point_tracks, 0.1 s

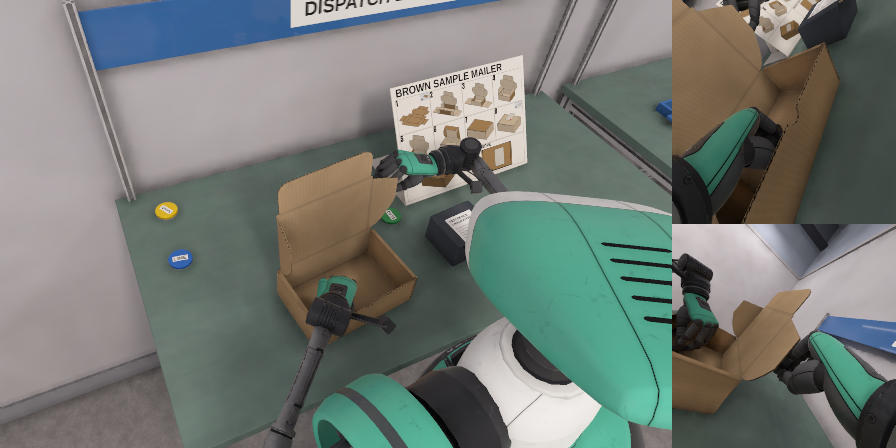R 103 -69 1164, -73 60 32, -60 -35 -72, 0, tips 14 47 122, 23 50 126, 5 50 125, -13 51 122, -28 53 109. L 15 185 1098, -4 55 83, -19 81 -55, 0, tips 14 -48 122, 23 -49 125, 4 -49 124, -13 -51 122, -28 -53 110. Base. Camera 1834, 7 -67 -74
0: (422.5, 158.4, 1.126)
1: (383.1, 194.0, 1.171)
2: (378.3, 190.6, 1.157)
3: (0.014, 0.047, 0.122)
4: (0.023, 0.050, 0.126)
5: (0.005, 0.050, 0.125)
6: (-0.013, 0.051, 0.122)
7: (-0.028, 0.053, 0.109)
10: (345.1, 284.0, 0.998)
11: (341.2, 313.7, 1.092)
12: (342.9, 305.2, 1.103)
13: (0.014, -0.048, 0.122)
14: (0.023, -0.049, 0.125)
15: (0.004, -0.049, 0.124)
16: (-0.013, -0.051, 0.122)
17: (-0.028, -0.053, 0.110)
base: (0.000, 0.000, 0.000)

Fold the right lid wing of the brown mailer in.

0: (427.0, 160.6, 1.119)
1: (387.2, 196.4, 1.164)
2: (382.5, 192.9, 1.150)
3: (0.018, 0.070, 0.109)
4: (0.019, 0.034, 0.118)
5: (0.005, 0.043, 0.121)
7: (-0.028, 0.054, 0.109)
10: (344.6, 288.3, 1.009)
11: (340.5, 318.5, 1.102)
12: (342.3, 310.1, 1.113)
13: (0.019, -0.071, 0.110)
14: (0.019, -0.034, 0.117)
15: (0.005, -0.042, 0.121)
16: (-0.013, -0.051, 0.121)
